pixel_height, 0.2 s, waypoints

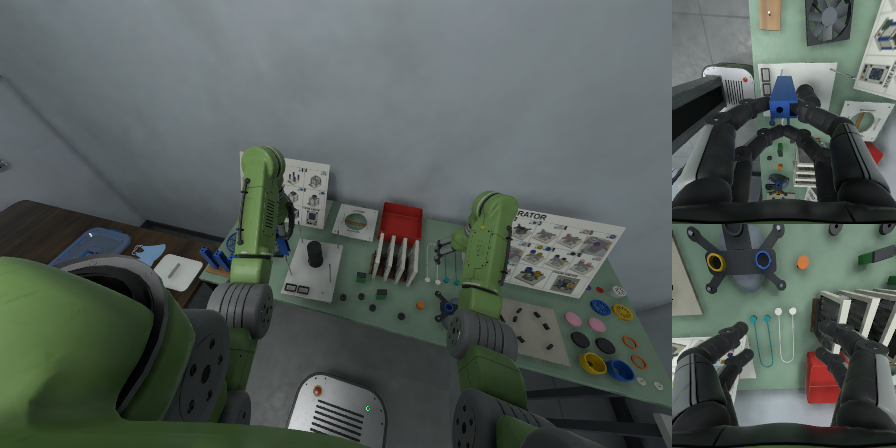R 386 676 380, 0 100 0, -96 0 27, 78, tips 18 -47 146, 18 47 147, -18 47 147, -18 -47 147. L -162 581 426, 0 100 -1, 23 1 97, 14, tips 18 10 146, 18 -19 146, -18 -5 145, -18 5 145. Base. Head 16 52. Camera 885, 0 79 62, 100 0 0

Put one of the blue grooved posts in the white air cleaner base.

R452259210500500500501i500500500m500500500r500500500 L283233299500500499487t500479488i500533483m500527482r500473483 B500500500 E499500
